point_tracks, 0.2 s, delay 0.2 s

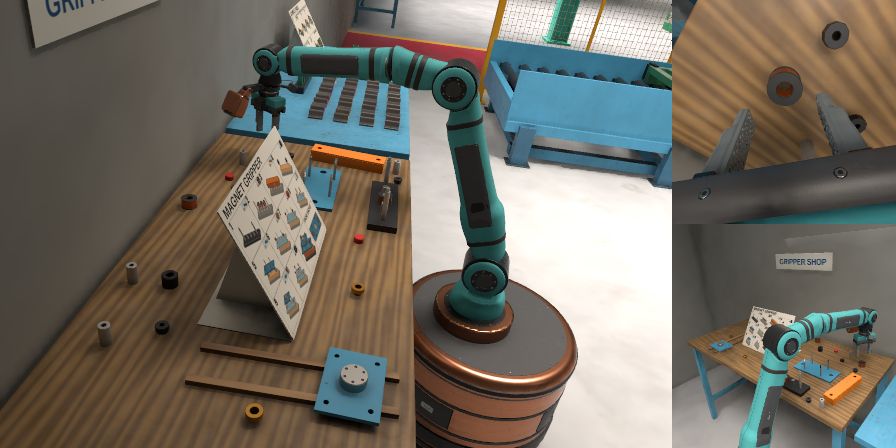R -220 -296 1722, -11 85 52, 74 42 -53, 60. Base. Camera 745, 11 -85 -52
0: (267.5, 93.1, 1.660)
1: (257.6, 125.8, 1.743)
2: (274.4, 134.0, 1.701)
base: (0.000, 0.000, 0.000)

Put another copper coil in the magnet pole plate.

0: (267.5, 97.6, 1.668)
1: (257.6, 129.9, 1.751)
2: (274.3, 138.2, 1.709)
